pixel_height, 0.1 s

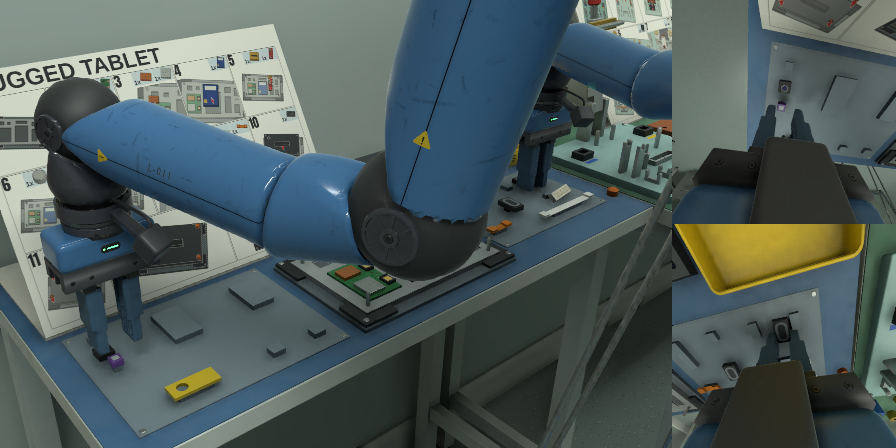R 312 471 1086, 0 100 0, 81 0 58, 19. L -222 439 624, 0 100 0, 78 0 63, 25. Base. Camera 487, 0 45 89, 100 0 0

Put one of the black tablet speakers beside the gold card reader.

R531179017500500500481 L111335044500500501500 B500500500
